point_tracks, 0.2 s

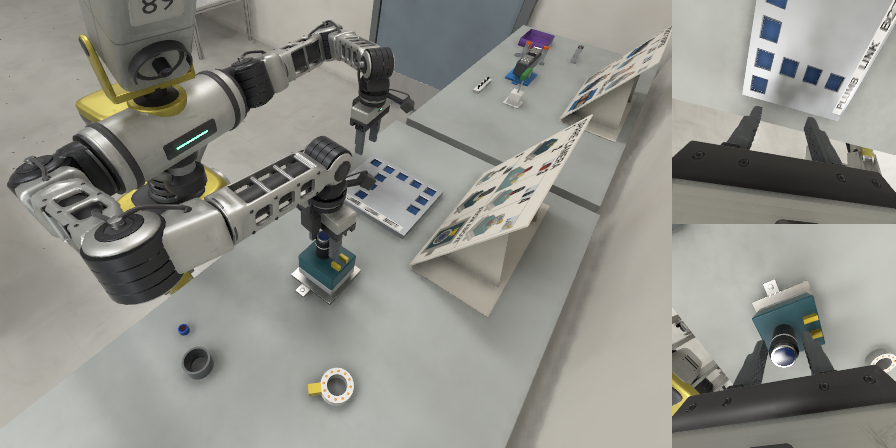R -24 37 701, -5 64 77, 69 58 -44, 47. L 79 -211 915, -5 65 76, -57 61 -55, 58. Base. Camera 665, 5 -64 -76
0: (324.7, 199.7, 0.609)
1: (311.9, 231.4, 0.715)
2: (334.6, 251.7, 0.686)
10: (371.3, 99.9, 0.824)
11: (357.2, 149.3, 0.894)
12: (373.0, 134.9, 0.937)
base: (0.000, 0.000, 0.000)

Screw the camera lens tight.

0: (324.7, 199.8, 0.609)
1: (312.5, 232.0, 0.715)
2: (333.9, 251.1, 0.687)
10: (371.3, 99.8, 0.824)
11: (357.3, 149.2, 0.894)
12: (373.1, 134.8, 0.937)
